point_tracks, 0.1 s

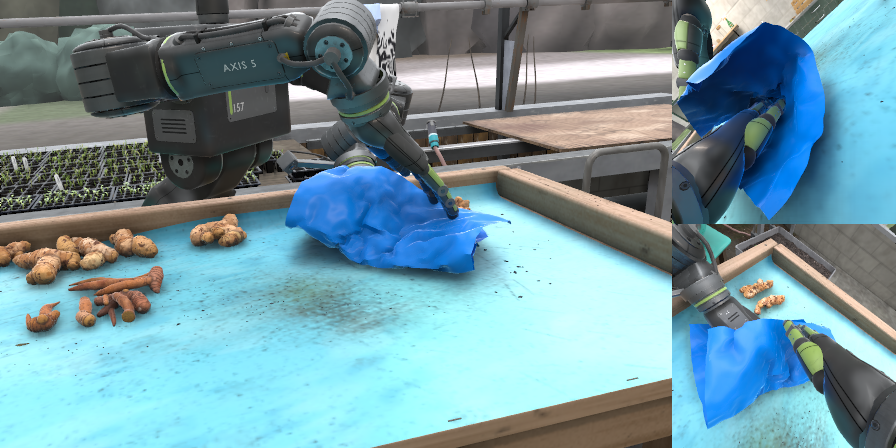R 44 -15 732, -25 89 38, 89 6 44, 28, tips 56 104 74, 27 141 99, 5 154 102, -17 143 100, -40 123 85. L 45 64 841, 11 99 4, -20 -2 98, 32, tips 54 -102 78, 26 -143 97, 4 -155 101, -17 -145 98, -39 -123 85. Camera 1181, -5 -95 -31
0: (398.6, 118.4, 0.687)
1: (353.5, 209.3, 0.721)
2: (387.3, 212.1, 0.743)
3: (0.056, 0.104, 0.074)
4: (0.027, 0.141, 0.099)
5: (0.005, 0.154, 0.102)
6: (-0.017, 0.143, 0.100)
7: (-0.040, 0.123, 0.085)
10: (357.4, 184.3, 0.836)
11: (362.2, 266.2, 0.866)
12: (371.4, 269.6, 0.815)
13: (0.054, -0.102, 0.078)
14: (0.026, -0.143, 0.097)
15: (0.004, -0.155, 0.101)
16: (-0.017, -0.145, 0.098)
17: (-0.039, -0.123, 0.085)

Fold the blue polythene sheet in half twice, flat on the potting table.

0: (401.8, 121.7, 0.689)
1: (354.3, 211.1, 0.724)
2: (387.8, 214.6, 0.745)
4: (0.026, 0.142, 0.099)
10: (358.0, 186.1, 0.836)
11: (362.5, 267.5, 0.867)
12: (371.5, 271.5, 0.818)
13: (0.055, -0.102, 0.078)
14: (0.027, -0.141, 0.100)
15: (0.004, -0.154, 0.102)
16: (-0.018, -0.143, 0.099)
17: (-0.039, -0.122, 0.086)
